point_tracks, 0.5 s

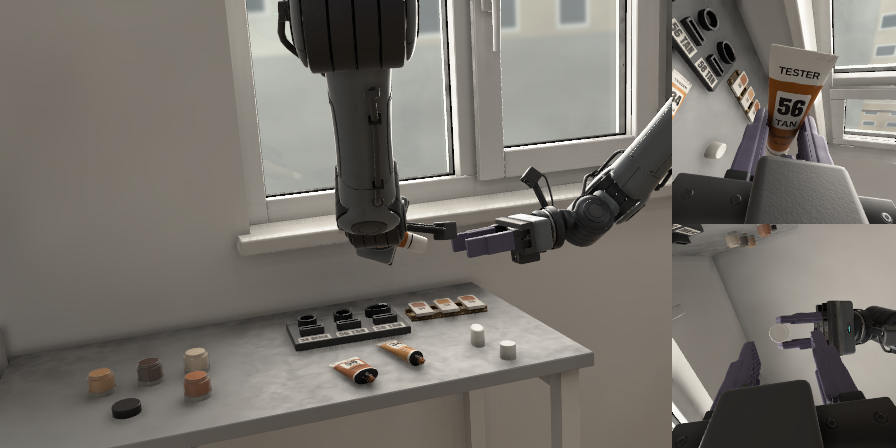R 205 33 1080, -97 18 -18, 20 10 -98, 52. L 81 16 1057, 15 11 98, 28 -96 6, 31. Base. Camera 1211, -8 -98 -20
0: (535.4, 229.7, 1.101)
1: (457.1, 241.0, 1.114)
2: (474.7, 246.7, 1.045)
10: (380.5, 225.2, 0.939)
11: (391.9, 217.3, 1.058)
12: (382.9, 249.1, 1.055)
base: (0.000, 0.000, 0.000)

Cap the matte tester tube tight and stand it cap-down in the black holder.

0: (519.8, 213.9, 1.109)
1: (453.2, 254.5, 1.132)
2: (481.6, 278.1, 1.081)
10: (361.5, 231.3, 1.003)
11: (374.9, 249.2, 1.116)
12: (366.6, 258.2, 1.114)
